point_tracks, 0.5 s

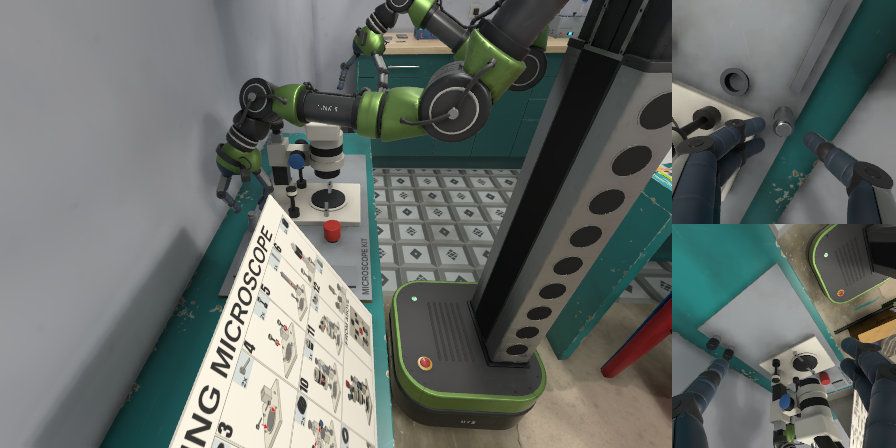R 70 -390 912, -17 92 36, 84 32 -44, 114, tips 0 -66 145, 12 65 147, -12 65 147. L -199 -45 734, 2 79 62, -95 20 -22, 37, tips 0 28 146, 12 -27 146, -12 -26 147. Base. Camera 1279, -2 -79 -62
0: (368.0, 39.5, 0.869)
1: (339.6, 83.6, 0.941)
2: (380.4, 90.0, 0.883)
3: (0.000, -0.066, 0.145)
4: (0.012, 0.065, 0.147)
5: (-0.012, 0.065, 0.147)
10: (237.6, 155.7, 0.660)
11: (235.6, 205.8, 0.728)
12: (261.0, 201.2, 0.740)
13: (0.000, 0.028, 0.146)
14: (0.012, -0.027, 0.146)
15: (-0.012, -0.026, 0.147)
base: (0.000, 0.000, 0.000)

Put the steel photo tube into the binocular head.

0: (367.9, 39.5, 0.869)
1: (339.5, 83.6, 0.941)
2: (380.5, 90.0, 0.883)
3: (0.000, -0.066, 0.146)
5: (-0.012, 0.066, 0.147)
10: (239.8, 169.4, 0.680)
11: (237.5, 217.0, 0.748)
12: (262.3, 212.4, 0.760)
15: (-0.012, -0.027, 0.146)
